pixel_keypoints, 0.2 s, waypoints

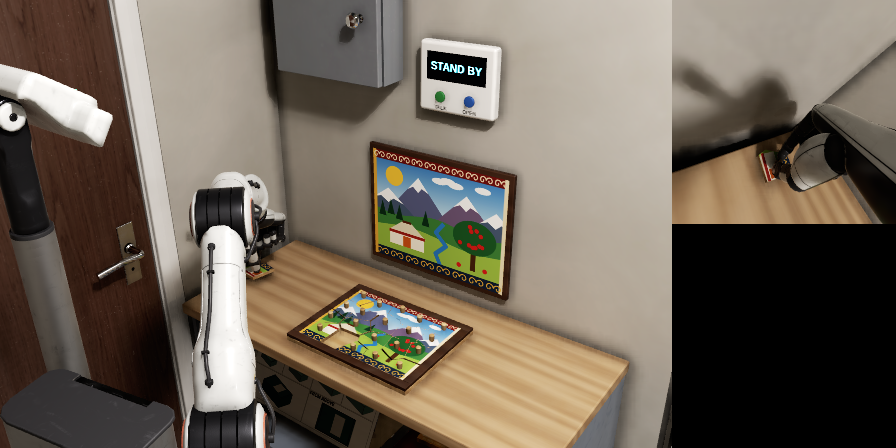R -202 98 1868, 5 87 49, 5 -49 87, 0, tips 22 53 176, 23 81 178, 9 62 95, -14 58 84, -30 57 77. Base. Camera 952, -5 -89 -45

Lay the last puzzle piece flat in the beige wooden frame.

R417487491421551491422546491t501506498i501494498m500501496r500500498l501500499
